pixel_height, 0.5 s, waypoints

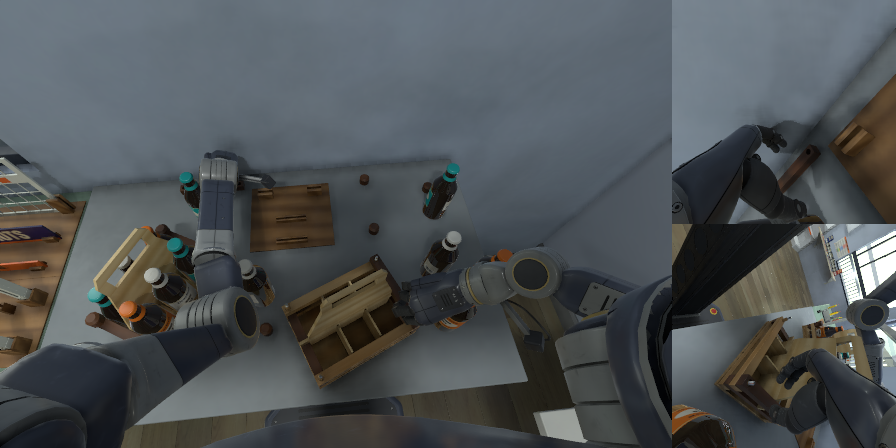R 153 627 185, -15 91 39, -89 5 -45, 30, tips 15 24 125, 24 69 125, 6 69 125, -10 40 66, -22 39 60. L -291 701 530, -34 94 7, 4 9 -100, 80, tips 15 1 124, 24 -94 125, 6 -94 125, -10 -40 66, -21 -39 59. Base. Head -6 60. Camera 773, 0 87 50, 100 0 0

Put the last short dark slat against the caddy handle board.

R414301147500500500501t500500500i500499500m500500500r500500499l500500500 L229191018499500500500t500500500i500501500m500501500r500500500l500500500 B500500500 E500500
